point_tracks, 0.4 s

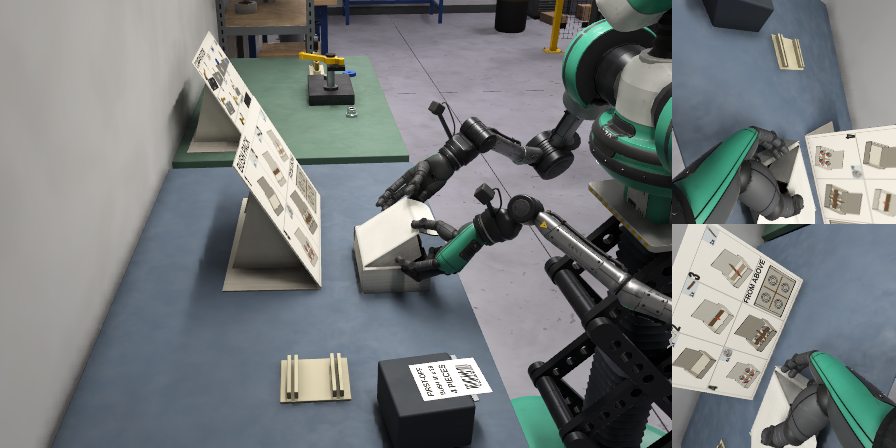R 125 -54 1382, -59 59 -55, -48 29 83, 81, tips 15 -1 124, 24 95 126, 6 95 125, -10 40 66, -21 39 60. L 140 37 1246, -72 -14 67, 37 -91 20, 59, tips 15 -9 125, 23 -83 125, 6 -83 125, -10 -41 65, -21 -39 59. Base. Camera 717, -1 -89 -47
0: (425.0, 165.5, 1.448)
1: (409.2, 189.0, 1.340)
2: (382.1, 204.4, 1.424)
3: (0.015, -0.001, 0.124)
4: (0.024, 0.095, 0.126)
5: (0.006, 0.095, 0.125)
6: (-0.010, 0.040, 0.066)
7: (-0.021, 0.039, 0.060)
10: (464.3, 254.2, 1.165)
11: (416.8, 223.6, 1.254)
12: (402.2, 262.3, 1.238)
13: (0.015, -0.009, 0.125)
14: (0.023, -0.083, 0.125)
15: (0.006, -0.083, 0.125)
16: (-0.010, -0.041, 0.065)
17: (-0.021, -0.039, 0.059)
base: (0.000, 0.000, 0.000)

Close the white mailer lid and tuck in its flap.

0: (414.5, 150.1, 1.431)
1: (413.8, 184.0, 1.328)
2: (378.5, 196.4, 1.406)
3: (0.015, -0.003, 0.124)
4: (0.024, 0.096, 0.125)
5: (0.006, 0.096, 0.125)
10: (464.4, 254.2, 1.165)
11: (416.9, 223.9, 1.254)
12: (402.5, 262.1, 1.238)
13: (0.013, -0.010, 0.125)
15: (0.007, -0.084, 0.125)
16: (-0.010, -0.041, 0.066)
